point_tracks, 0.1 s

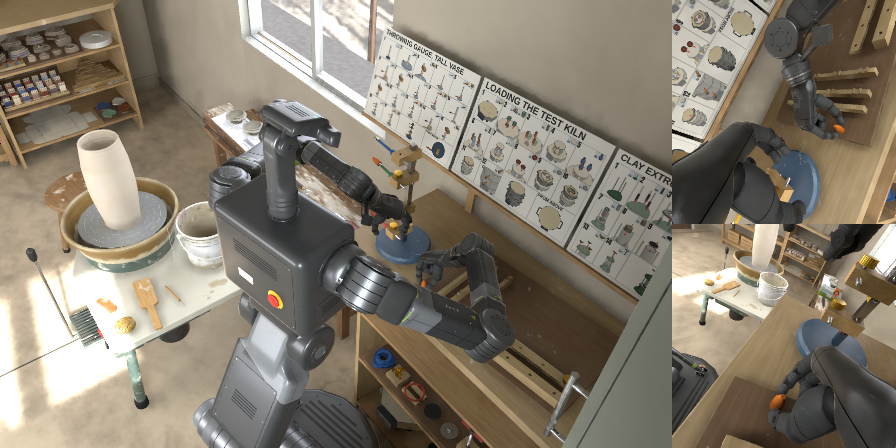R 259 171 1720, -22 82 53, -60 -55 59, 10, tips 15 29 124, 16 64 126, 6 45 65, -10 42 58, -21 41 52. L 149 19 1653, -2 60 80, -99 7 -8, 56, tips 15 -12 125, 23 -83 126, 6 -82 125, -10 -40 66, -21 -39 59. Base. Camera 1315, 0 -74 -67
0: (436.4, 249.0, 1.656)
1: (427.0, 284.6, 1.711)
2: (420.1, 278.4, 1.729)
3: (0.015, 0.029, 0.124)
4: (0.016, 0.064, 0.126)
5: (0.006, 0.045, 0.065)
6: (-0.010, 0.042, 0.058)
7: (-0.021, 0.041, 0.052)
10: (392.3, 202.8, 1.557)
11: (374.8, 230.7, 1.650)
12: (401.4, 228.7, 1.656)
13: (0.015, -0.012, 0.125)
14: (0.023, -0.083, 0.126)
15: (0.006, -0.082, 0.125)
16: (-0.010, -0.040, 0.066)
17: (-0.021, -0.039, 0.059)
base: (0.000, 0.000, 0.000)

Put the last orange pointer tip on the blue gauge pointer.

0: (437.5, 244.4, 1.642)
1: (428.7, 281.1, 1.696)
2: (420.2, 273.5, 1.717)
3: (0.015, 0.025, 0.124)
4: (0.016, 0.068, 0.126)
5: (0.006, 0.045, 0.070)
6: (-0.010, 0.041, 0.062)
7: (-0.021, 0.040, 0.055)
10: (392.3, 202.8, 1.557)
11: (378.2, 230.5, 1.651)
12: (398.0, 229.0, 1.655)
13: (0.015, -0.022, 0.125)
14: (0.023, -0.072, 0.126)
15: (0.006, -0.070, 0.125)
